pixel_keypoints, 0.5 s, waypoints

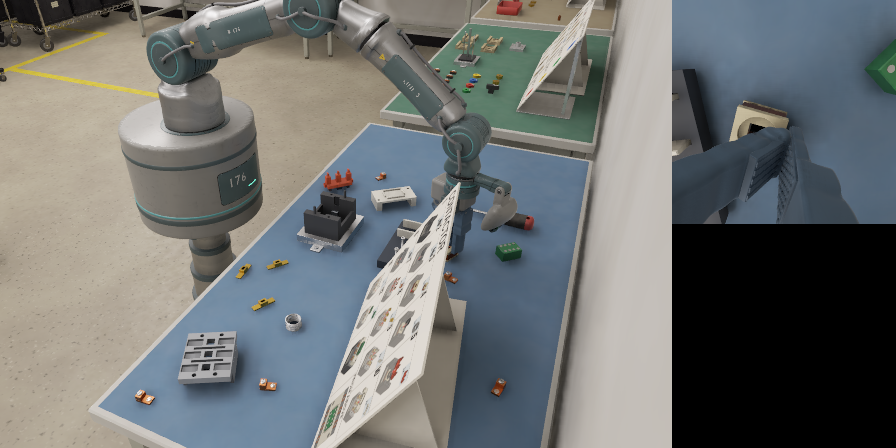R 253 45 1144, 4 83 56, 68 39 -62, 0. Base. Camera 732, -2 -82 -57

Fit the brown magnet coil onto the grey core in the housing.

R624459499604519514632541485 B500500500
